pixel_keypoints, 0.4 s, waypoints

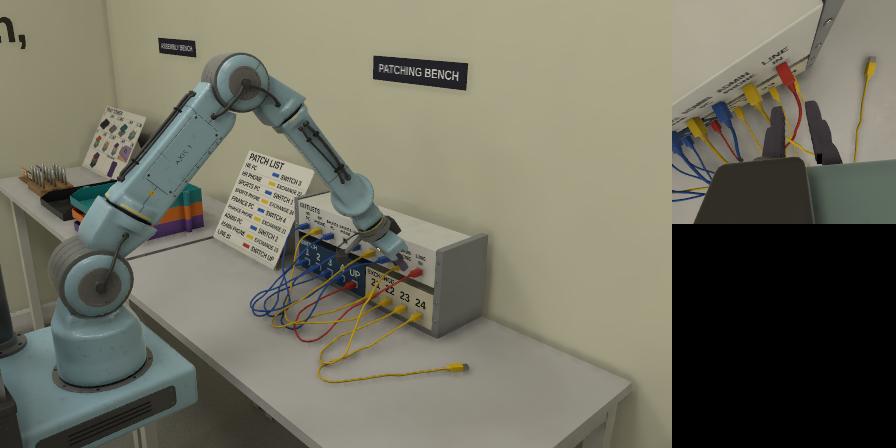R 131 79 1325, 51 71 49, 39 31 -87, 22. Base. Camera 1446, 0 -94 -33

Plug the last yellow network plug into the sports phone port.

R575537425601595420609610416 B500500500
